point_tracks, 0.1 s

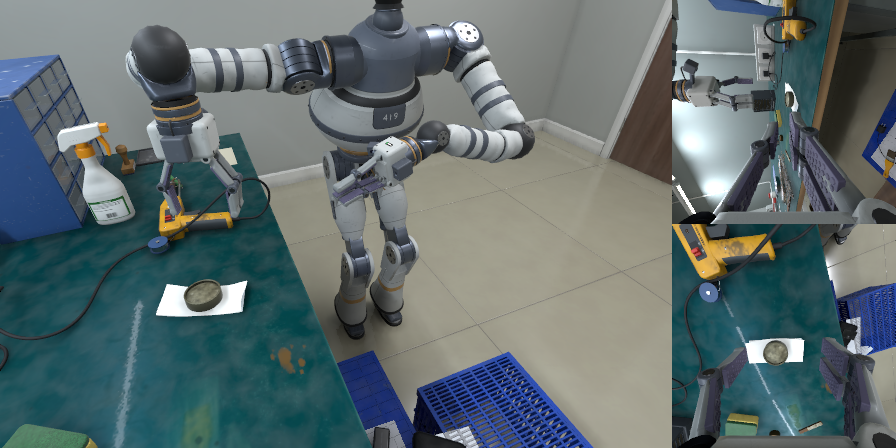R -216 -30 605, 4 82 58, 100 -3 -3, 90. L 16 -65 717, -82 52 -24, 24 70 67, 14. Camera 480, -4 -81 -59
0: (184.4, 135.7, 0.536)
1: (171.8, 205.8, 0.607)
2: (237.4, 203.7, 0.604)
10: (391.1, 161.0, 0.746)
11: (345.0, 196.5, 0.728)
12: (341.1, 183.2, 0.705)

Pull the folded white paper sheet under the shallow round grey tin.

0: (184.4, 135.8, 0.536)
1: (171.9, 205.9, 0.607)
2: (237.5, 203.7, 0.604)
10: (391.1, 160.9, 0.746)
11: (347.3, 203.9, 0.741)
12: (338.6, 175.0, 0.692)
